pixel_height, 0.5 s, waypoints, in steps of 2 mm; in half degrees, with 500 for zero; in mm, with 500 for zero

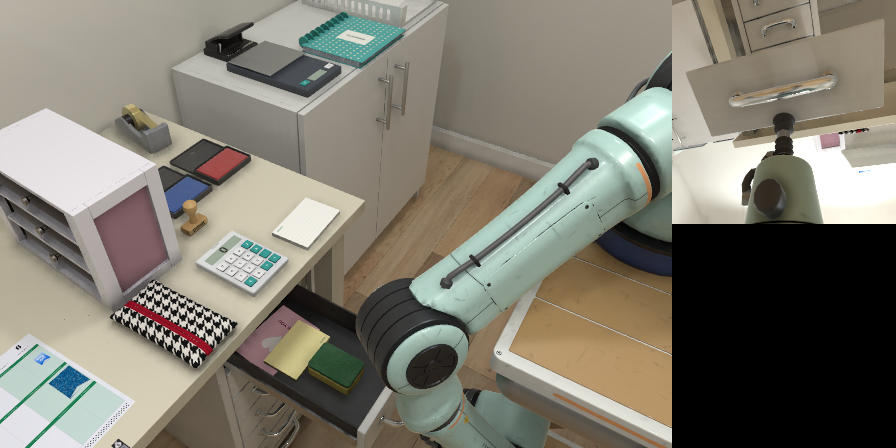R 129 874 517, -79 35 51, -54 1 -84, 40. Camera 1458, 0 68 74, 100 0 0

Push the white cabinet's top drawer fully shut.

R403390289500500500500
